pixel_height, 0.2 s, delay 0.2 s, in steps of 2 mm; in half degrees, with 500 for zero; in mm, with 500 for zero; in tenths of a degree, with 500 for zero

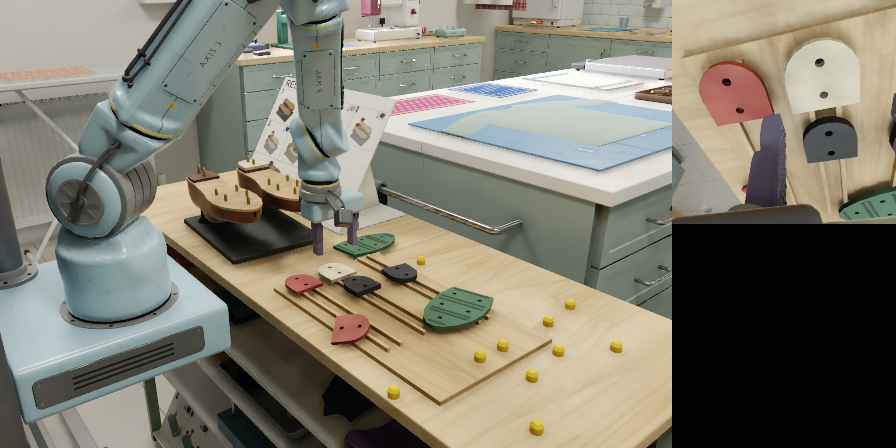R -30 423 957, -1 100 0, 80 1 60, 62. Base. Camera 1258, 0 37 93, 100 1 0

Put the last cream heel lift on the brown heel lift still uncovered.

R323259408500500499500 B500500500
